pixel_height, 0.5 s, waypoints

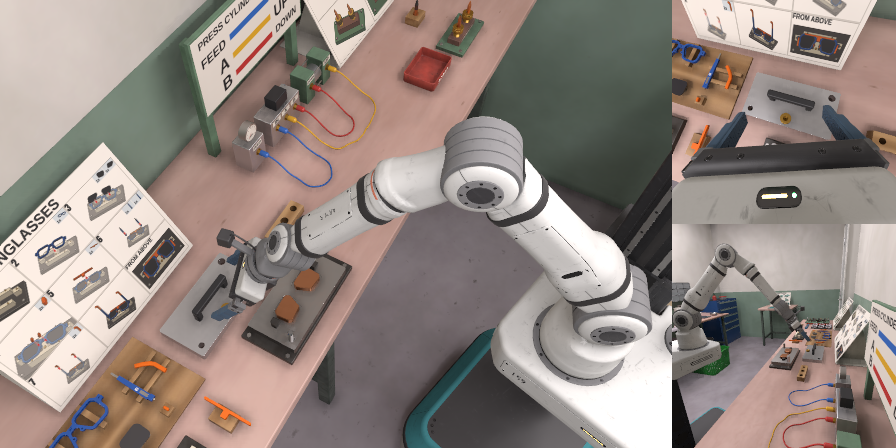R -213 1057 557, -61 78 8, 14 1 99, 110. Base. Camera 1177, 0 83 55, 100 0 0

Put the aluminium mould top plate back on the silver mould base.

R212288094504541513500 B500500500
